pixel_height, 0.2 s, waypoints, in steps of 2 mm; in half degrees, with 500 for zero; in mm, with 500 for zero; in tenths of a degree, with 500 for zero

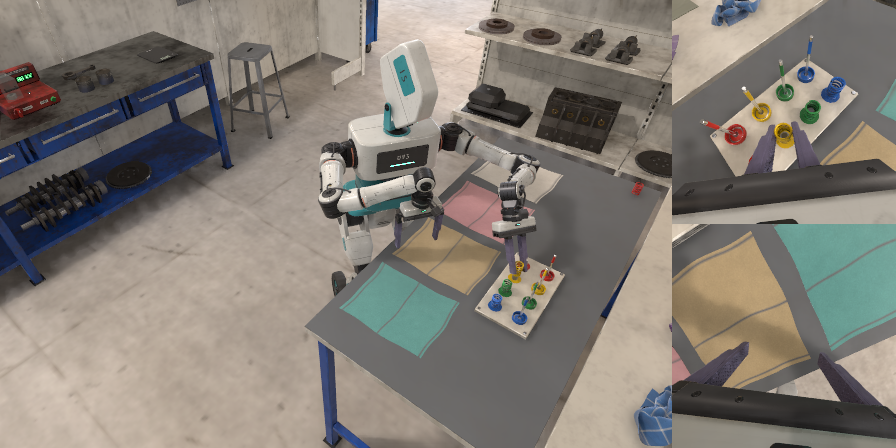R 253 1131 1150, 0 100 0, -97 0 -26, 128. L 572 1148 1022, 14 82 -56, -97 0 -25, 28. Base. Camera 2052, -2 67 74, 100 2 0

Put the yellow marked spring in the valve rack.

L517270448500500500492 B500500500
